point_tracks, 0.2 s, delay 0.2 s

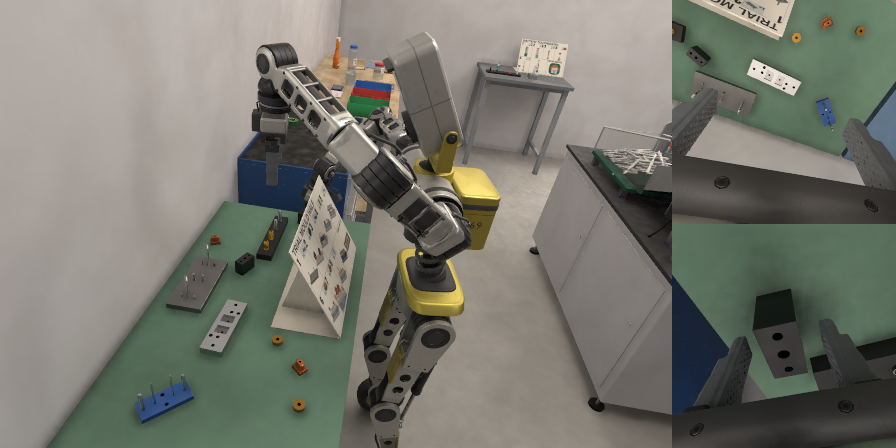R -108 -33 1623, -33 76 57, -22 52 -82, 60. L -127 -121 910, -10 83 55, 3 55 -83, 110. Base. Camera 910, 9 -83 -55
0: (315.5, 188.0, 1.555)
1: (308.6, 208.6, 1.656)
2: (302.6, 219.6, 1.590)
10: (274.9, 108.2, 0.844)
11: (270.9, 179.4, 0.856)
12: (276.3, 151.5, 0.964)
base: (0.000, 0.000, 0.000)

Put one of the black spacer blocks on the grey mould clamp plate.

0: (315.4, 188.5, 1.556)
1: (307.1, 211.7, 1.641)
2: (304.1, 217.2, 1.608)
10: (274.8, 108.3, 0.844)
11: (270.8, 179.5, 0.856)
12: (276.2, 151.6, 0.964)
